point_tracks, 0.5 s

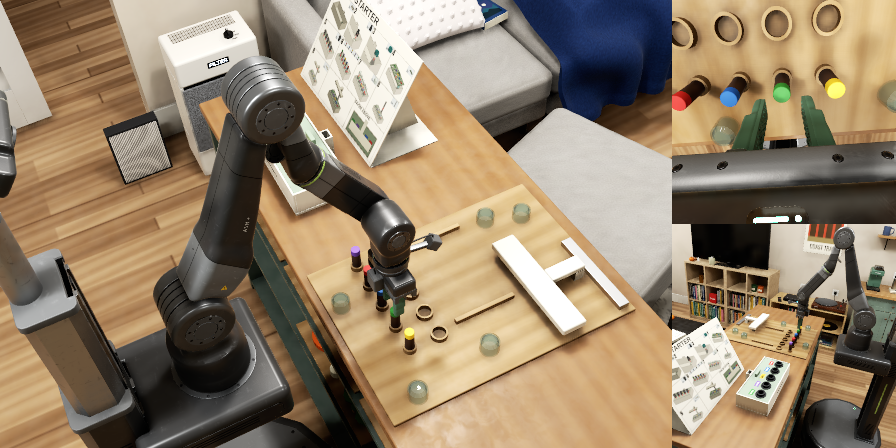R 114 154 1624, 9 65 75, 43 66 -62, 34. Base. Camera 1432, -8 -66 -75
0: (390.3, 263.5, 1.533)
1: (386.1, 291.3, 1.640)
2: (399.0, 310.8, 1.607)
base: (0.000, 0.000, 0.000)

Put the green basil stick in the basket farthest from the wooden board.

0: (391.5, 265.9, 1.543)
1: (387.3, 293.3, 1.650)
2: (400.0, 312.8, 1.616)
